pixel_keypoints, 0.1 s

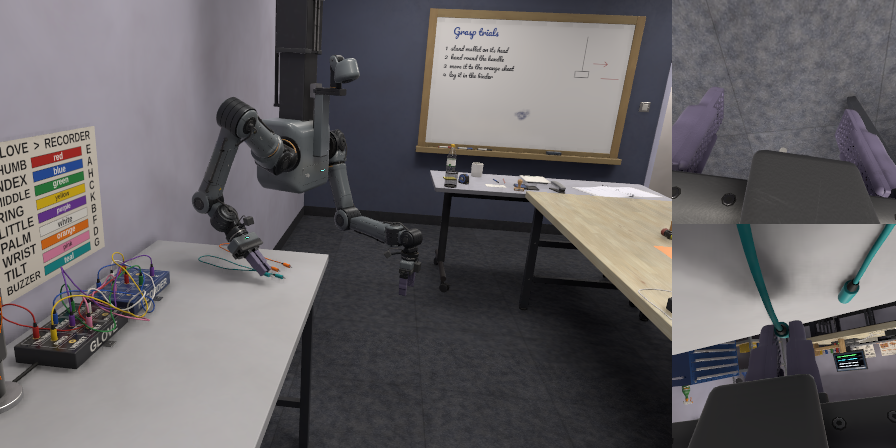R -219 139 1565, 63 75 -20, 53 -22 82, 10. L 282 254 2058, -5 96 29, -42 24 -88, 94. Base. Camera 1436, 5 -96 -29

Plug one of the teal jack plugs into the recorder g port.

R400503477418554488423550483 L572551500
